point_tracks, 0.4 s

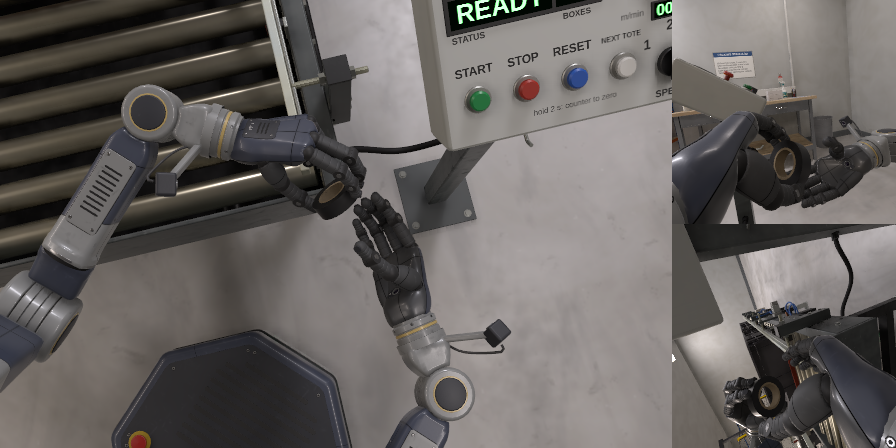R 43 2 819, -62 -69 -37, 20 -60 78, 86, tips 15 -4 124, 21 97 126, 4 97 125, -12 98 122, -28 98 106. L -4 -38 797, 63 58 52, -75 32 57, 54, tips 16 -12 124, 24 -81 125, 7 -81 126, -10 -42 56, -22 -41 51. Camera 1107, -1 -15 -99
0: (421.6, 284.9, 0.864)
1: (361.8, 250.2, 0.778)
2: (374.4, 201.1, 0.860)
3: (0.015, -0.004, 0.124)
4: (0.021, 0.097, 0.126)
5: (0.004, 0.097, 0.125)
6: (-0.012, 0.098, 0.122)
7: (-0.028, 0.098, 0.106)
10: (265.9, 131.0, 0.735)
11: (310.1, 202.9, 0.818)
12: (354.5, 182.7, 0.775)
13: (0.016, -0.012, 0.124)
14: (0.024, -0.081, 0.125)
15: (0.007, -0.081, 0.126)
16: (-0.010, -0.042, 0.056)
17: (-0.022, -0.041, 0.051)

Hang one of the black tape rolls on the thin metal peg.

0: (398.0, 263.9, 0.851)
1: (336.8, 226.1, 0.763)
2: (351.2, 178.1, 0.845)
4: (0.021, 0.098, 0.125)
10: (269.0, 131.9, 0.735)
11: (317.7, 201.5, 0.814)
12: (353.3, 185.0, 0.780)
13: (0.017, -0.033, 0.121)
14: (0.023, -0.071, 0.125)
15: (0.006, -0.069, 0.123)
16: (-0.011, -0.042, 0.056)
17: (-0.021, -0.041, 0.052)
